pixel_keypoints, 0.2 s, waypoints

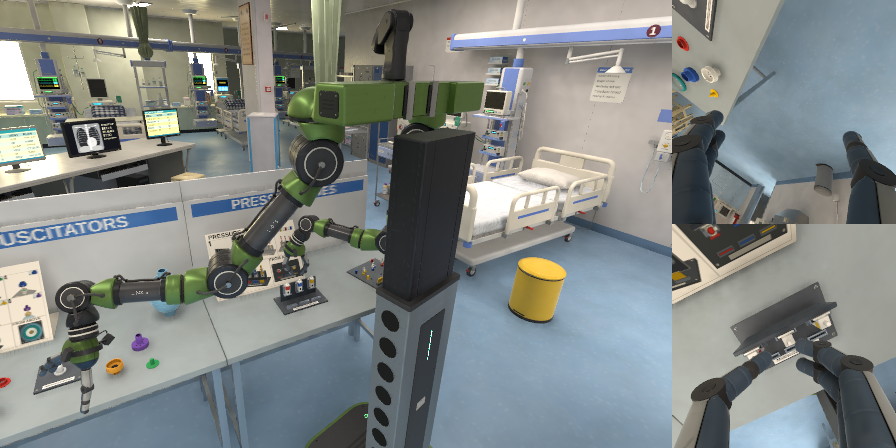R -169 206 1567, 4 89 46, 99 -10 12, 25, tips 0 -22 145, 12 21 147, -12 20 146. L -660 400 888, -47 86 19, 82 50 -28, 126, tips 0 75 145, 12 -73 147, -12 -73 147. Base. Camera 1717, 2 -92 -39

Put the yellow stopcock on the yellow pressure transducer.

R475524528470560523482557528t500498500i500502500m500502500 L248684500i500500500m500500500 B500500500
